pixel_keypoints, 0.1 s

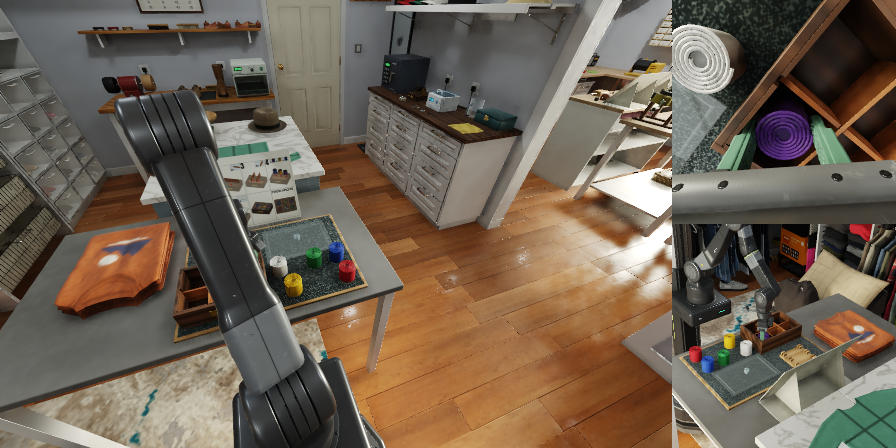R -294 144 853, 0 76 65, -44 58 -69, 55. Base. Camera 728, 0 -76 -65

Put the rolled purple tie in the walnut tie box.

R403524499420549505402577494 B500500500
